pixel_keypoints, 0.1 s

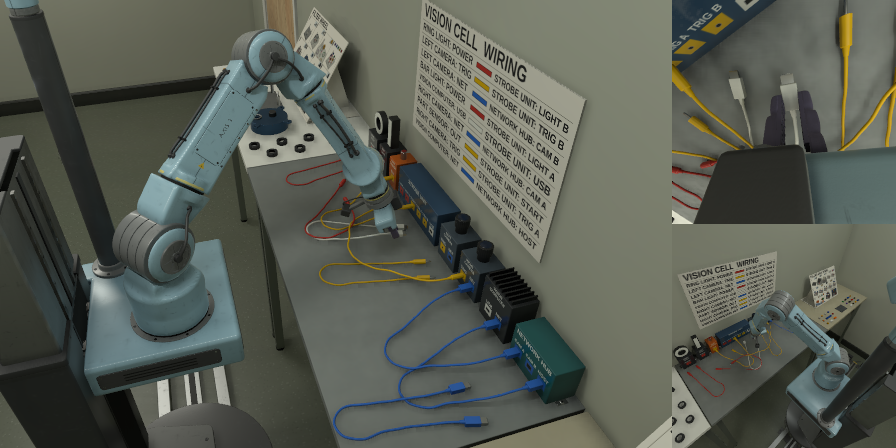R 140 10 1325, 41 72 55, 1 60 -80, 15. Base. Camera 863, -1 -80 -61

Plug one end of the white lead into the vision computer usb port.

R542453481561505477561513485
